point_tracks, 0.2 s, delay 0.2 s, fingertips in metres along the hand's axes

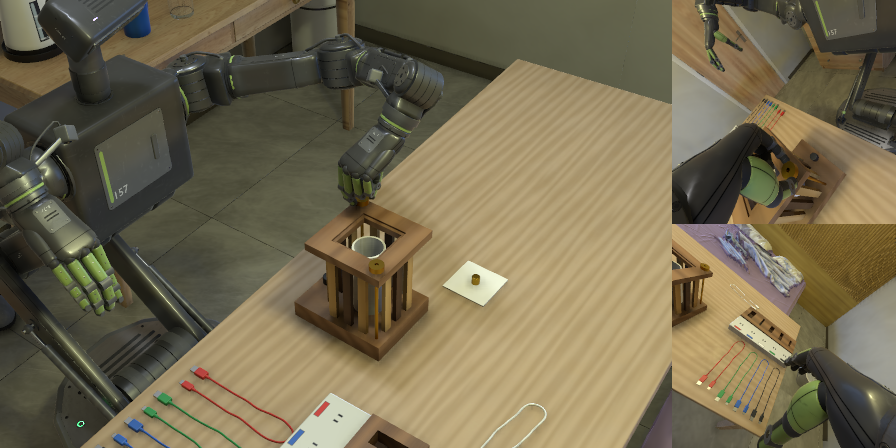R -354 80 1207, 3 77 64, 80 36 -47, 96, tips 15 -12 123, 21 106 124, 4 106 125, -13 107 122, -28 104 102. L 44 -48 1486, 3 77 64, 85 -36 39, 10, tips 15 -28 124, 16 -63 125, 6 -43 69, -10 -40 62, -21 -39 56. Base. Camera 1128, -3 -77 -64
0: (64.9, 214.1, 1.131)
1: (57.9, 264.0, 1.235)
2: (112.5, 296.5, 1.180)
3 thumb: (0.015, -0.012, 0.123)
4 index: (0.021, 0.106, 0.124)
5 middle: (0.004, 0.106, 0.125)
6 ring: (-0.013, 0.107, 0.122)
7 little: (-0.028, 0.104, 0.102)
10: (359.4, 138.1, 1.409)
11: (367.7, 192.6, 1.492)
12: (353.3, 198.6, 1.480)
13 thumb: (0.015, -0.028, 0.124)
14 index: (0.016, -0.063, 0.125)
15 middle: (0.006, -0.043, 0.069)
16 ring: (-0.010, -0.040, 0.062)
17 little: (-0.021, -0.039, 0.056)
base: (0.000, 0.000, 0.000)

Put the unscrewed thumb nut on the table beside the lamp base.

0: (65.3, 213.6, 1.131)
1: (58.2, 263.6, 1.235)
2: (112.8, 296.0, 1.180)
10: (360.0, 137.6, 1.410)
11: (362.4, 191.7, 1.494)
12: (359.0, 198.5, 1.480)
13 thumb: (0.016, -0.045, 0.119)
14 index: (0.018, -0.047, 0.119)
15 middle: (0.006, -0.043, 0.065)
16 ring: (-0.010, -0.041, 0.057)
17 little: (-0.021, -0.040, 0.052)
